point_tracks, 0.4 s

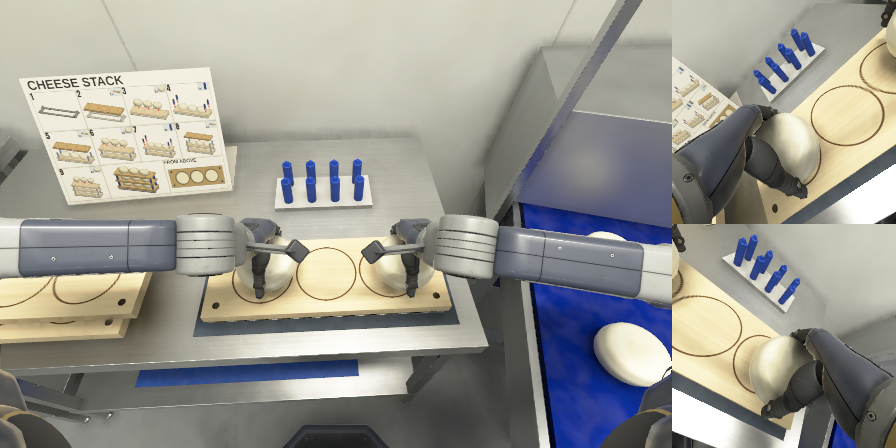R 128 74 610, 1 64 76, -8 -76 64, 96, tips 15 -11 123, 21 113 120, 5 109 124, -12 105 122, -28 102 104. L -128 74 609, 0 65 76, -9 76 -65, 96, tips 15 15 122, 21 -112 121, 5 -107 126, -12 -102 123, -28 -100 104. Base. Head 0 52. Camera 637, 0 -62 -79
0: (414.5, 221.0, 0.518)
1: (410.1, 290.0, 0.572)
2: (396.6, 238.0, 0.647)
3: (0.015, -0.011, 0.123)
4: (0.021, 0.113, 0.120)
5: (0.005, 0.109, 0.124)
6: (-0.012, 0.105, 0.122)
7: (-0.028, 0.102, 0.104)
10: (255.1, 220.4, 0.518)
11: (259.2, 289.6, 0.572)
12: (273.4, 237.9, 0.647)
13: (0.015, 0.015, 0.122)
14: (0.021, -0.112, 0.121)
15: (0.005, -0.107, 0.126)
16: (-0.012, -0.102, 0.123)
17: (-0.028, -0.100, 0.104)
base: (0.000, 0.000, 0.000)
head: (-0.001, 0.900)

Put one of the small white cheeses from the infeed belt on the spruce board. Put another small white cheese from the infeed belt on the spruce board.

0: (415.2, 220.8, 0.515)
1: (410.4, 289.1, 0.571)
2: (397.2, 238.4, 0.644)
3: (0.011, 0.005, 0.124)
4: (0.020, 0.085, 0.127)
5: (0.005, 0.098, 0.125)
6: (-0.011, 0.095, 0.124)
10: (255.0, 220.1, 0.516)
11: (259.2, 289.1, 0.570)
12: (273.2, 238.0, 0.644)
13: (0.011, -0.003, 0.124)
14: (0.019, -0.086, 0.128)
15: (0.005, -0.089, 0.127)
16: (-0.011, -0.097, 0.124)
17: (-0.027, -0.100, 0.104)
base: (0.010, -0.001, 0.027)
head: (0.002, 0.900)
